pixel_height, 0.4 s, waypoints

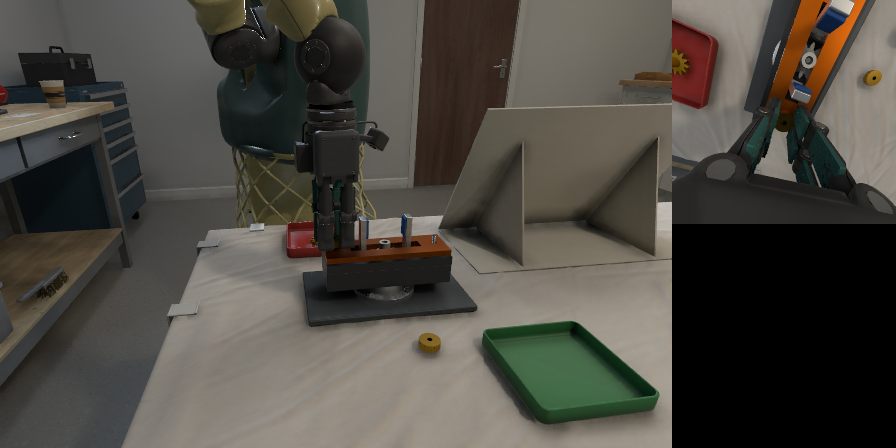R -6 225 528, 1 100 0, 21 0 -98, 20. Base. Camera 334, 0 37 93, 100 1 0

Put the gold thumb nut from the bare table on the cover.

R333233106501573501490 B500500500
